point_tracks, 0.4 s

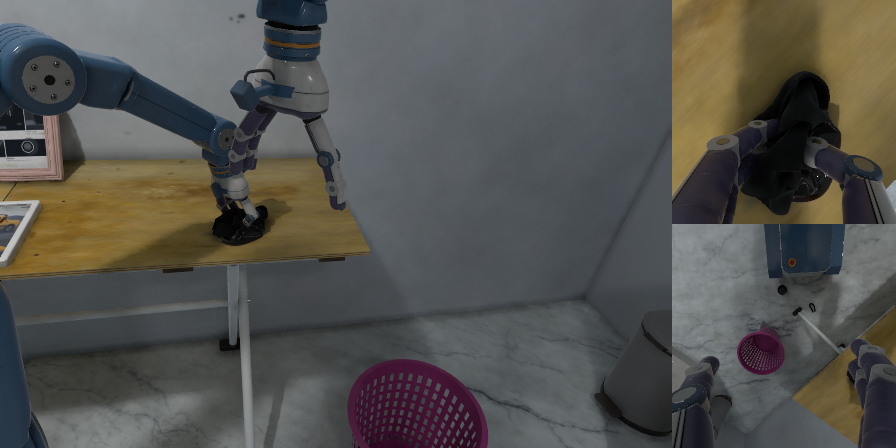R -61 -57 552, -10 84 53, -85 -35 40, 126, tips 0 -75 146, 12 74 147, -12 74 147. L -216 -8 1012, 7 70 71, 81 38 -45, 3, tips 0 15 142, 12 -6 146, -12 -4 142. Camera 1316, 10 -84 -53
0: (289.8, 79.5, 0.489)
1: (335.6, 196.3, 0.523)
2: (240.8, 160.4, 0.581)
3: (0.000, -0.075, 0.146)
4: (0.012, 0.074, 0.147)
5: (-0.012, 0.074, 0.147)
10: (227.8, 178.9, 0.927)
11: (244.0, 221.5, 1.007)
12: (236.8, 217.7, 1.018)
13: (0.000, 0.015, 0.142)
14: (0.012, -0.006, 0.146)
15: (-0.012, -0.004, 0.142)

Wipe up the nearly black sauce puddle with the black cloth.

0: (290.3, 79.7, 0.490)
1: (336.0, 196.3, 0.524)
2: (241.3, 160.5, 0.582)
10: (235.9, 183.1, 0.923)
11: (251.2, 225.4, 1.003)
12: (244.9, 222.1, 1.013)
13: (0.000, -0.012, 0.127)
14: (0.012, 0.020, 0.131)
15: (-0.012, 0.011, 0.134)
